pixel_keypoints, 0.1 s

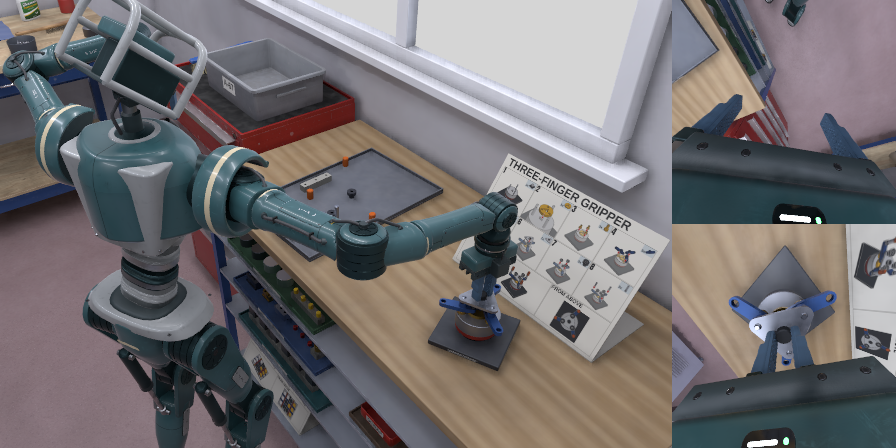R 310 144 1296, 1 80 60, 87 -30 39, 21. L -487 -291 1627, 1 80 60, -100 -1 3, 110. Base. Camera 1023, -1 -80 -60

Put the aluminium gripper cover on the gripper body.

R652536501641605504648600498 B500500500
